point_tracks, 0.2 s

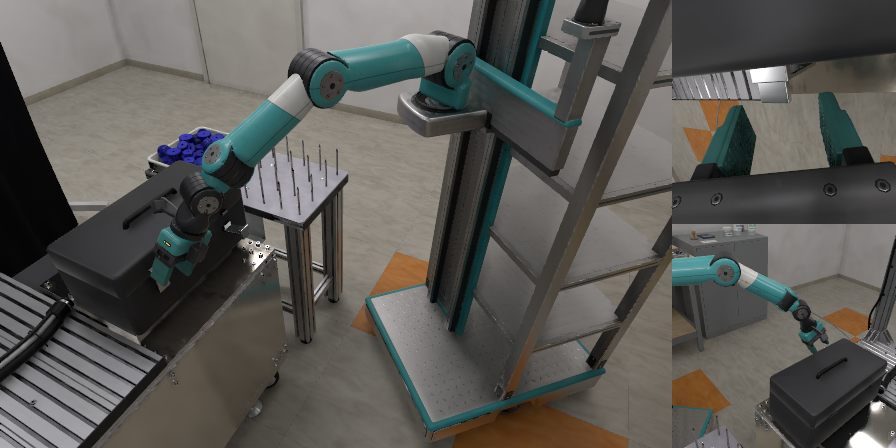R -335 97 915, -44 81 39, 41 -21 89, 56. Camera 801, -1 -78 -63
0: (189.8, 222.8, 0.868)
1: (157.4, 276.0, 0.881)
2: (184.8, 264.9, 0.949)

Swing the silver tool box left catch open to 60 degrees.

0: (186.1, 225.5, 0.874)
1: (155.5, 277.7, 0.890)
2: (179.8, 268.0, 0.949)
